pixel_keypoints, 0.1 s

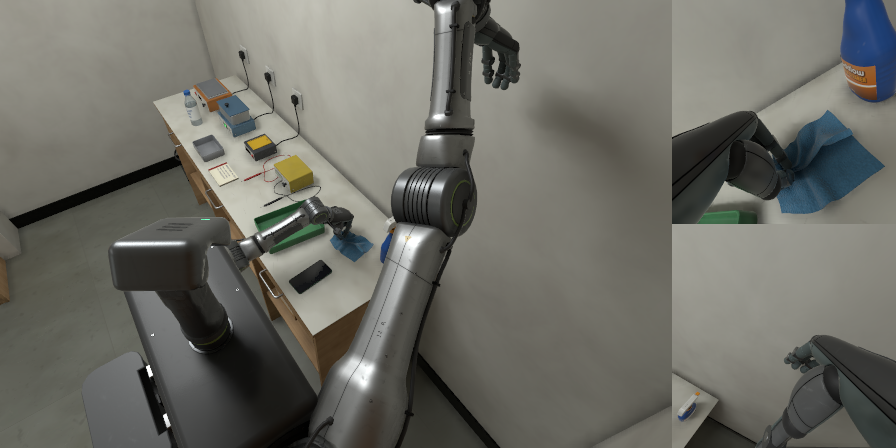R 271 -275 788, 3 67 74, 83 -43 36, 114, tips 18 -13 147, 25 124 148, 5 125 149, -15 125 145, -33 123 122. L 29 45 1532, 4 66 75, -70 55 -45, 0, tips 17 -45 147, 20 -62 149, 8 -52 77, -12 -48 69, -25 -48 62. Camera 2038, -3 -67 -74

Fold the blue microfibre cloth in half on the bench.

R646205501t500500500 L506485499504518498509511501t501504500i499493500m500500502r500500503l501501503
